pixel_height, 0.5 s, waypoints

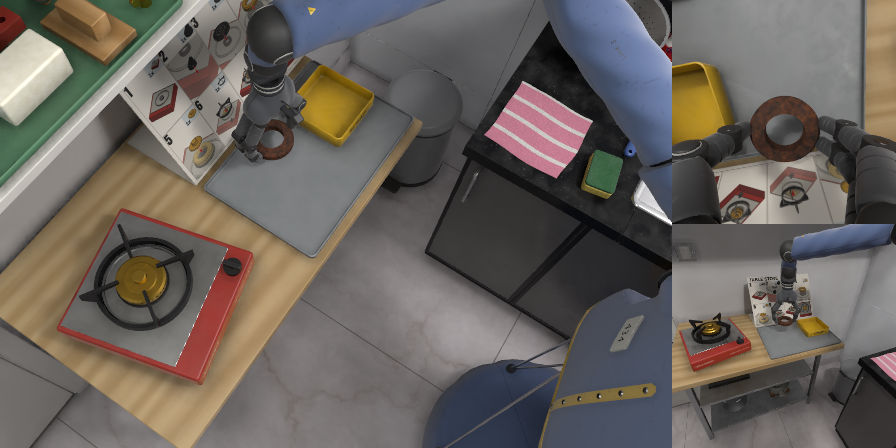R -85 1172 716, -1 100 -1, -73 -2 -68, 85, tips 0 -54 177, 15 53 178, -15 54 178. Base. Camera 1262, 4 91 40, 100 -4 0

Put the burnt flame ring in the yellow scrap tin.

R331088089500562499485t500517498i500485499m500485499 B500500500
